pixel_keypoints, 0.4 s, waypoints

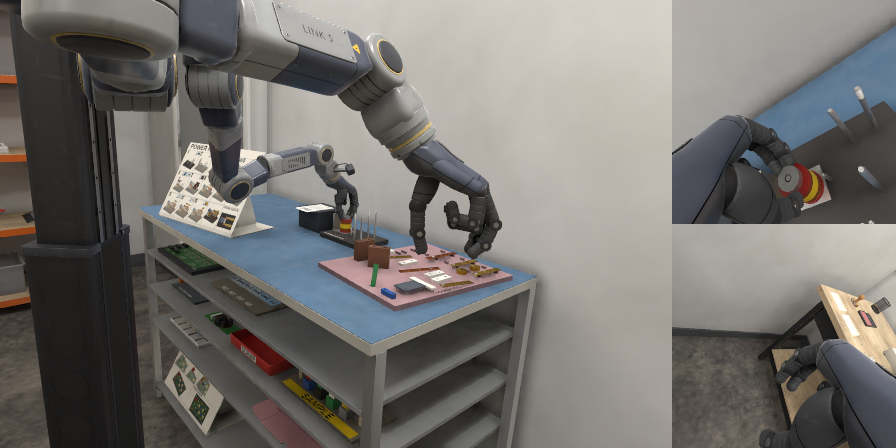R 144 27 602, -3 97 25, 100 3 0, 49, tips 15 14 125, 24 79 126, 6 78 125, -10 40 66, -21 40 60. L 31 -29 1520, -3 96 26, -68 17 -72, 25, tips 16 -27 124, 24 -69 126, 6 -67 125, -10 -40 66, -22 -39 60. Base. Camera 428, 4 -97 -25

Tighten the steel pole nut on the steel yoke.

R618390500581528500638531500t500500500m500499500l499500500 L510431502505486511512486491t501481494i499511497m500509496r500500498l501500498 B500500500
